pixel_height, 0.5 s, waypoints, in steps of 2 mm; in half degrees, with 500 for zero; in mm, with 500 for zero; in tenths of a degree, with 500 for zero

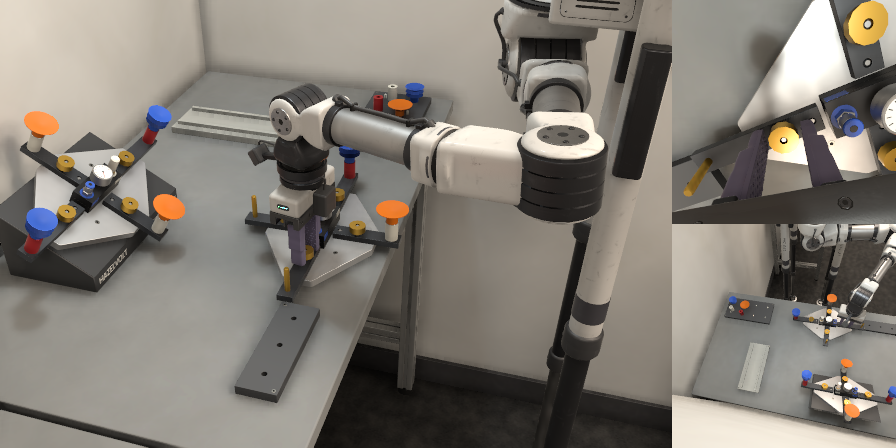R -51 674 929, 0 100 0, 45 0 89, 32. Base. Camera 1573, 0 56 83, 100 1 0

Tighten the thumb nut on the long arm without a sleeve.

R304248450500403500500 B500500500
